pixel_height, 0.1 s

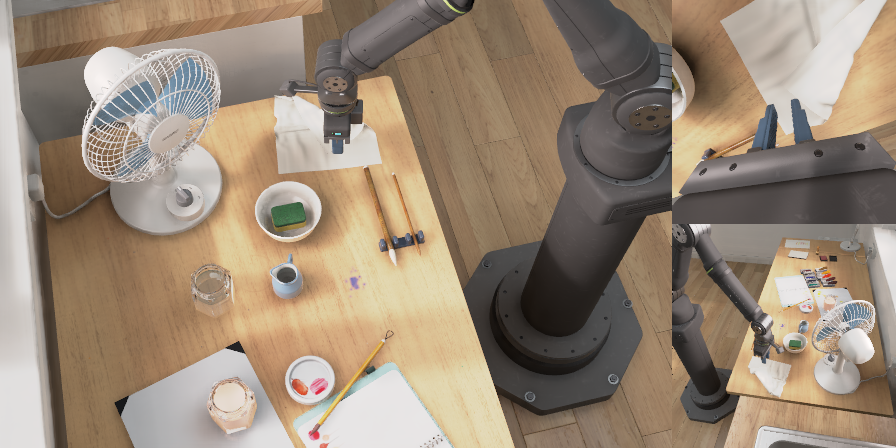R -8 1463 996, 0 100 0, 3 0 100, 22. Camera 1511, -1 87 49, 100 1 0

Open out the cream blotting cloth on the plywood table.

R332140040499513500516
